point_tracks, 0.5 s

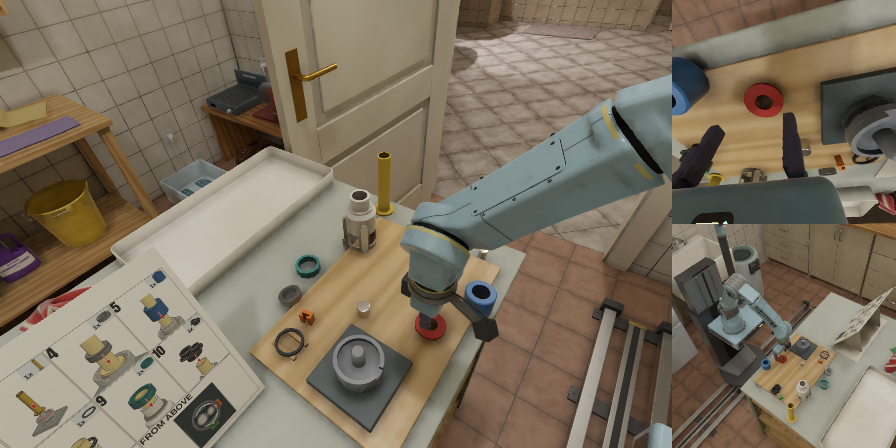R 150 159 581, 9 73 68, -61 58 -54, 72. Camera 603, -9 -73 -68
0: (432.7, 273.1, 0.499)
1: (438.0, 299.6, 0.606)
2: (412.0, 340.1, 0.556)

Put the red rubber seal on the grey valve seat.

0: (430.8, 277.2, 0.505)
1: (436.4, 302.8, 0.611)
2: (410.4, 343.0, 0.561)
